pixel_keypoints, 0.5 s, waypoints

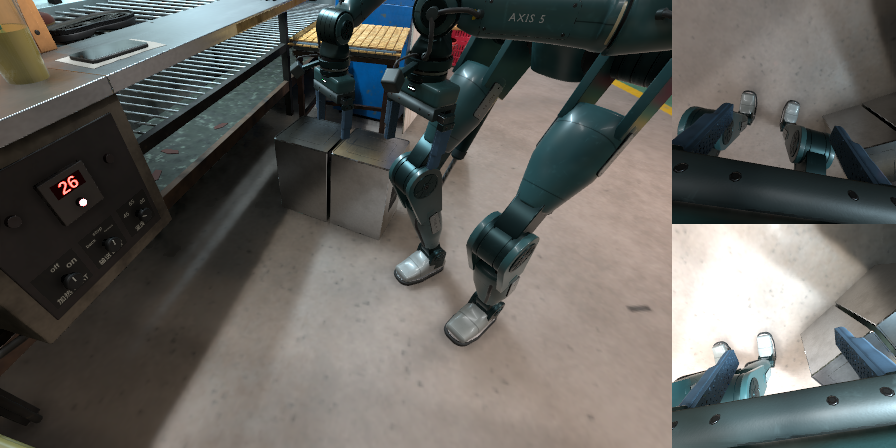R -8 -251 783, -3 73 68, -51 -60 62, 110. L 136 -142 571, -3 73 68, -51 -60 62, 110. Camera 935, 3 -73 -68

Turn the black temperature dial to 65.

R497285515 L585295521
